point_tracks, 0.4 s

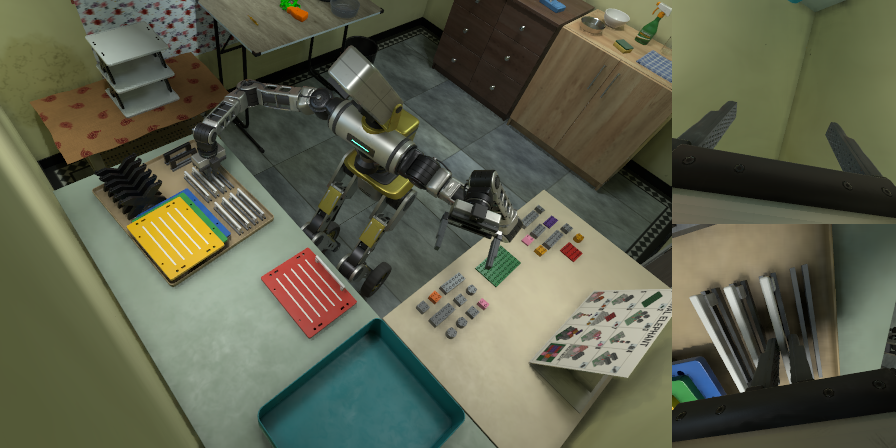R -460 -180 1577, -13 57 81, 71 -52 48, 13. L 291 68 966, -37 82 -43, 93 36 -11, 110. Base. Camera 1268, 12 -57 -81
0: (207.3, 151.6, 1.479)
1: (207.3, 176.6, 1.569)
2: (214.8, 172.4, 1.585)
10: (474.8, 210.1, 1.017)
11: (490.2, 263.5, 0.959)
12: (435.4, 242.5, 0.973)
base: (0.000, 0.000, 0.000)

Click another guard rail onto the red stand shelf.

0: (206.9, 149.4, 1.471)
1: (208.5, 173.7, 1.563)
2: (213.1, 171.2, 1.573)
